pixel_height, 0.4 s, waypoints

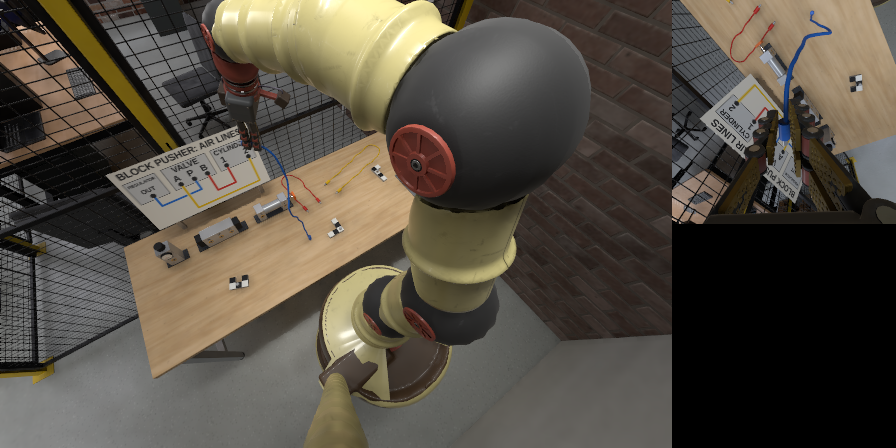R -219 462 498, -19 97 17, -5 17 -98, 13. Base. Camera 1035, 0 88 47, 100 0 0

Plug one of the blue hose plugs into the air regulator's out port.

R215181572488521508493 B500500500
